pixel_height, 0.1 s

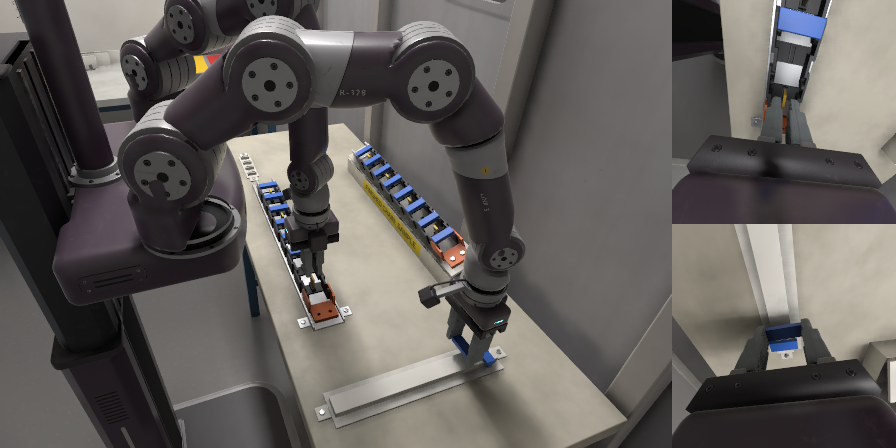R 233 602 479, 0 100 0, -39 0 92, 47. L -38 591 657, 0 100 0, 94 0 35, 12. Base. Camera 658, 1 59 81, 100 -2 0

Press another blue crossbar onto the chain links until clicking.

R443321083500479500490 L309244115500500500500 B500500500
